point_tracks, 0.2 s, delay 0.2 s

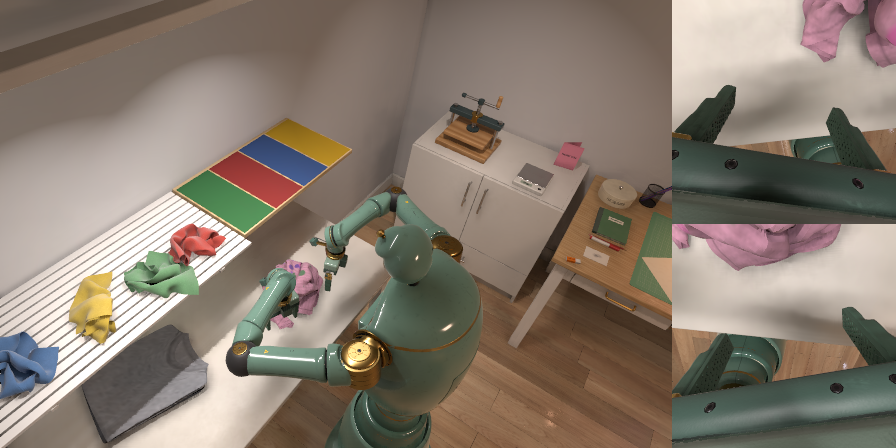R -13 187 1730, -8 70 71, 27 -67 70, 110. L -186 329 1628, -7 71 70, 84 -34 43, 92. Base. Camera 2302, 8 -71 -70
0: (333.9, 252.7, 1.645)
1: (326.4, 288.1, 1.685)
2: (336.2, 261.6, 1.775)
10: (280.4, 297.9, 1.544)
11: (294.9, 312.1, 1.652)
12: (265.9, 326.0, 1.603)
base: (0.000, 0.000, 0.000)

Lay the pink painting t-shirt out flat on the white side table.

0: (333.9, 252.7, 1.645)
1: (326.4, 288.1, 1.684)
2: (336.2, 261.6, 1.775)
10: (279.8, 293.0, 1.613)
11: (291.3, 306.2, 1.722)
12: (268.4, 320.5, 1.673)
